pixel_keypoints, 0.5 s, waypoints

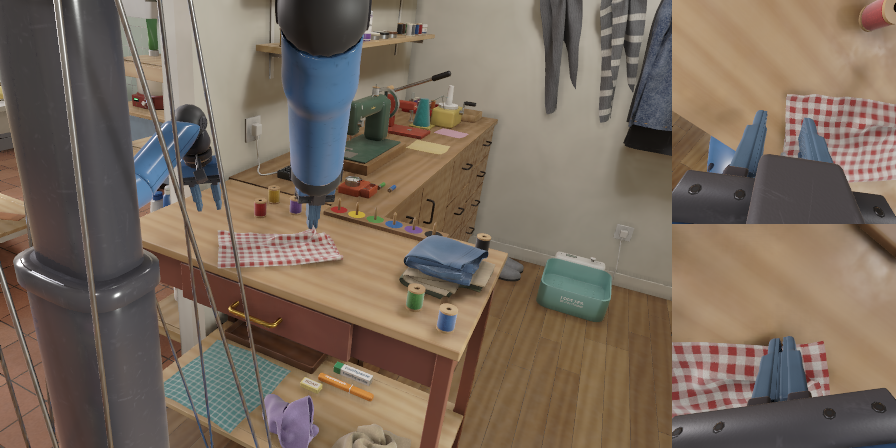R -63 -4 1351, -10 84 53, 96 -6 28, 2. L -315 -50 1265, 5 80 60, 99 -9 5, 36. Base. Camera 1419, 7 -91 -42

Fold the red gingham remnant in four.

R480446501470505500481504502 L363406501384467501362470501 B500499500
